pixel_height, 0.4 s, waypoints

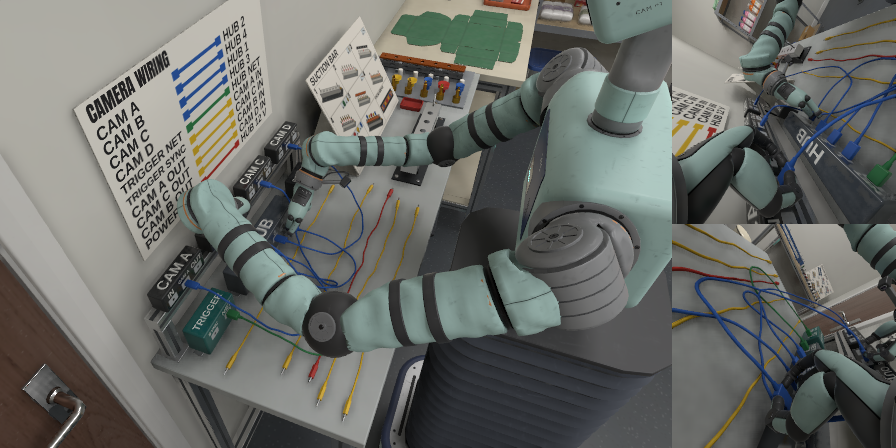R -99 794 748, -27 96 3, -35 -7 -93, 6, tips 15 26 91, 16 51 92, 5 38 52. L -203 686 645, -23 97 12, -35 3 -94, 3, tips 16 -28 91, 15 -49 92, 6 -38 53. Base. Camera 829, 0 72 70, 100 0 0

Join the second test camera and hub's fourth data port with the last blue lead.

R291229033499501501494t501509496i501492495m500500500 L235229142500500500497t500484491i504515490m500500500 B500500500
